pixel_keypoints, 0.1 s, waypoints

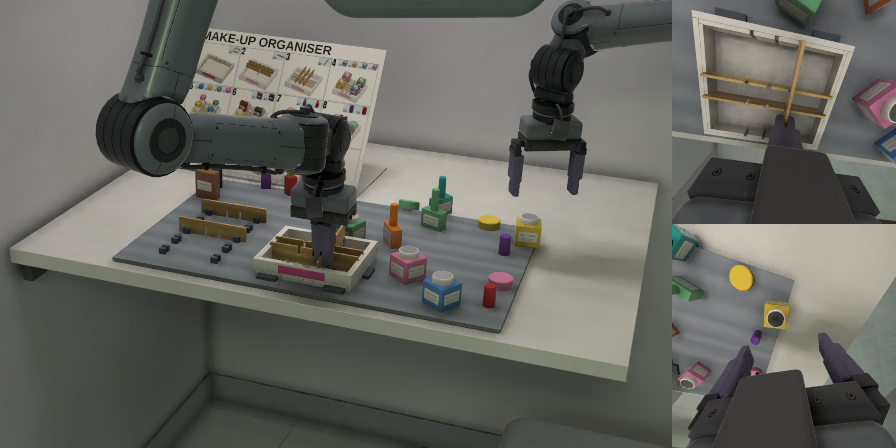R 356 -64 1771, -3 92 40, 99 -3 14, 94. L -20 50 1673, 0 88 47, 94 16 -29, 2. Base. Camera 767, 3 -92 -40

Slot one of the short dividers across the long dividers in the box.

R713344500 L487450501491550501482547500 B500500500
